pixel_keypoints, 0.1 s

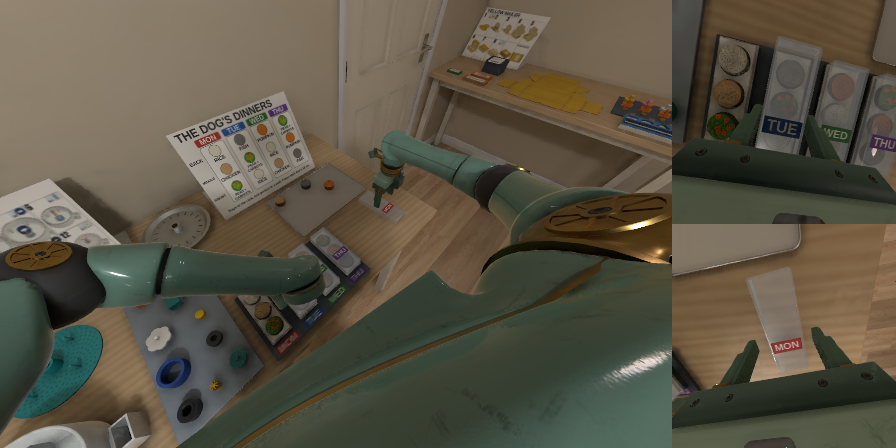R 169 -93 788, 0 60 80, 66 -60 45, 74. L -117 165 584, -26 33 91, 72 -56 41, 58. Base. Camera 636, 0 -60 -80

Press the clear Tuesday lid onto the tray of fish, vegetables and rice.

R553420502539471503554450502 L459586500464580496444606504 B500500500
